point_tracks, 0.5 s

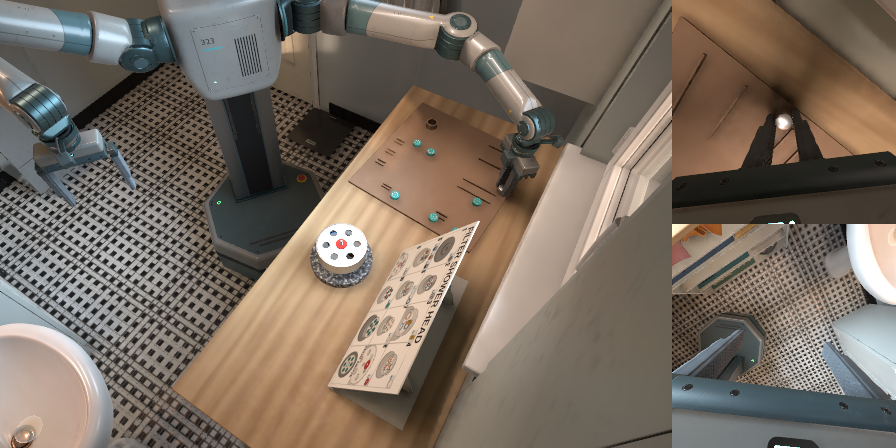R -556 -77 1057, 1 54 84, -94 30 -18, 128. L 499 -108 1328, 1 55 84, 18 82 -54, 27. Base. Camera 1088, -1 -55 -84
0: (75.2, 156.6, 0.957)
1: (132.3, 181.8, 1.071)
2: (67.9, 199.5, 1.044)
10: (515.9, 160.1, 1.228)
11: (505.5, 193.1, 1.315)
12: (499.4, 180.8, 1.341)
base: (0.000, 0.000, 0.000)

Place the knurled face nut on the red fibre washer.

0: (75.2, 156.6, 0.957)
1: (132.3, 181.7, 1.071)
2: (67.9, 199.5, 1.044)
10: (514.8, 155.5, 1.205)
11: (503.5, 187.7, 1.296)
12: (499.1, 178.8, 1.314)
